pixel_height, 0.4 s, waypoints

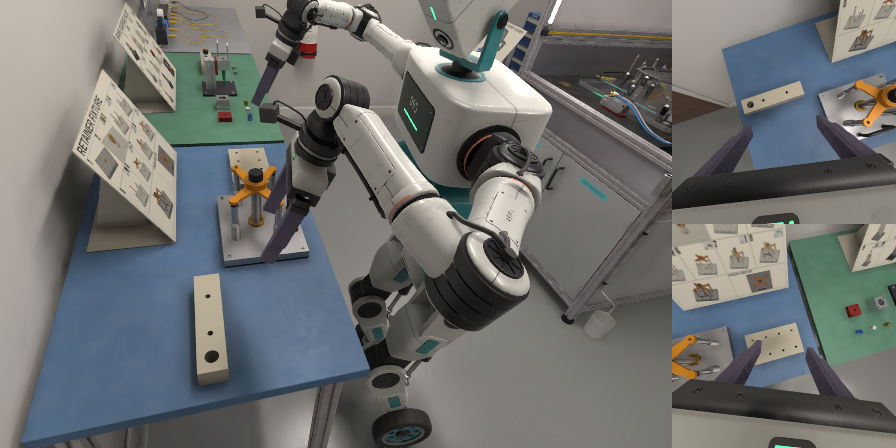R -155 468 1094, -39 92 5, 12 0 99, 82. L -61 470 531, -37 93 -4, -10 0 99, 118. Base. Camera 709, 7 64 76, 99 -11 0

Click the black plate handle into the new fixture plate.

R260093240 L269229242500500500500 B500500500
